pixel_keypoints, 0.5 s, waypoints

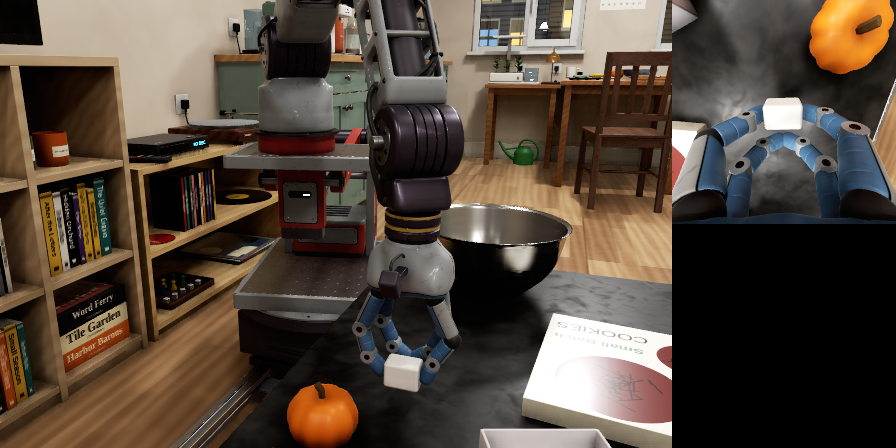R 82 157 634, 0 96 26, -93 -10 34, 33, tips 19 -25 145, 18 24 146, -18 3 146, -18 -6 145. Base. Camera 827, 0 -96 -27

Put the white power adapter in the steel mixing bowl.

R587428484600585491566581480t500534484i500453472m500457463r500542466 B500500500
